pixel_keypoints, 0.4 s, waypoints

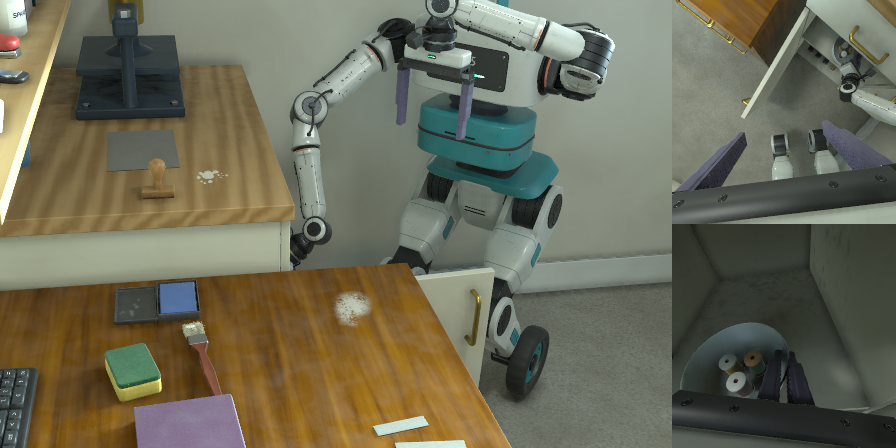R -247 175 2055, -79 61 9, -7 -23 97, 9. L 197 -205 1767, -4 89 45, -84 -28 47, 128. Camera 1556, 4 -89 -45

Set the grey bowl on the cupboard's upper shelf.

R421574505381618510383614506 L598269500
